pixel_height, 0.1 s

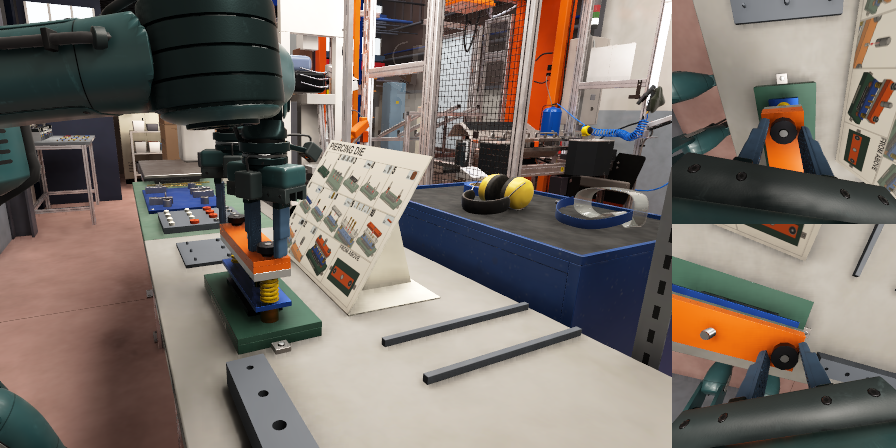R -98 193 605, 0 100 0, 83 0 -56, 40. L -181 190 775, 0 100 -1, 99 0 15, 40. Base. Camera 337, 0 25 97, 100 -1 0

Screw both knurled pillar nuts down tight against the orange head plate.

R266245143500478500500 L236215146500478500500 B500500500
